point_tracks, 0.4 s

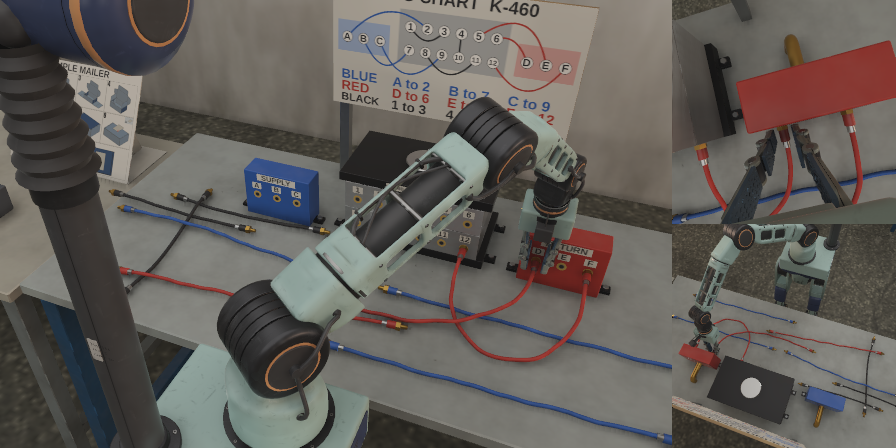R 413 77 1307, 9 63 77, 93 22 -29, 28. Base. Camera 1782, 0 -80 -61
0: (544.1, 224.0, 1.215)
1: (522.9, 257.6, 1.314)
2: (546.6, 263.1, 1.300)
base: (0.000, 0.000, 0.000)

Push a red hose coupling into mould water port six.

0: (546.5, 219.2, 1.197)
1: (524.1, 253.4, 1.297)
2: (549.6, 259.2, 1.282)
